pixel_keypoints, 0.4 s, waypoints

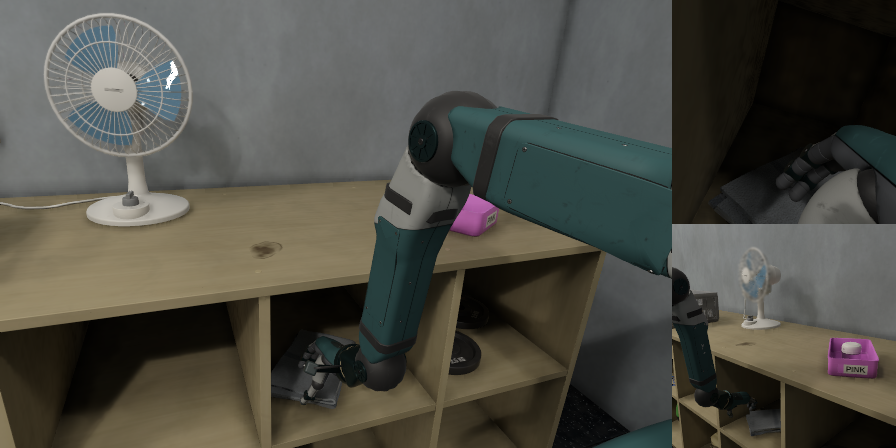R -58 299 814, -51 75 43, -6 -52 85, 63, tips 15 8 125, 21 86 126, 4 86 125. Camera 993, 4 -94 -34

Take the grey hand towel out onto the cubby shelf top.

R492682566461761570462705567t500500500i500501500m500500500
